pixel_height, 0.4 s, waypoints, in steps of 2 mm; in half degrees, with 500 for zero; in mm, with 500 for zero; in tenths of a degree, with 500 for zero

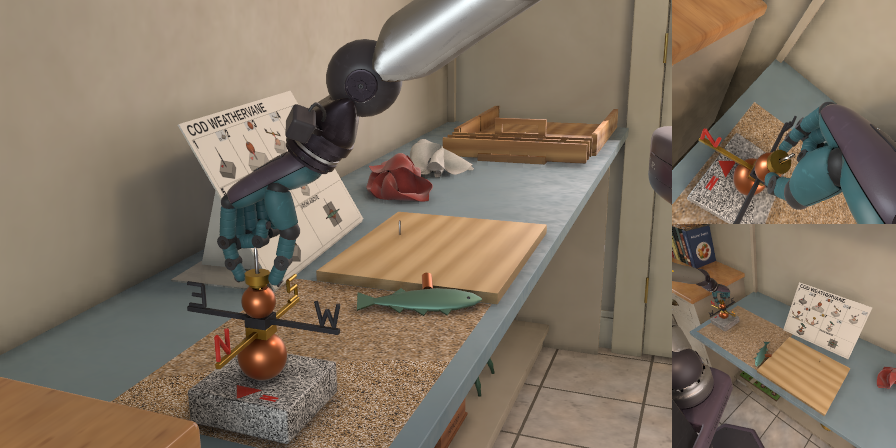R -94 290 819, -3 100 -8, -94 -1 34, 16, tips 17 27 124, 15 69 126, 7 45 69, -10 41 62, -21 40 56. Base. Camera 1257, -1 28 96, 100 3 0

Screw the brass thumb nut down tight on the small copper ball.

R258270484500500500492t480507500i518494500m500500499r500500500l500500500 B500500500
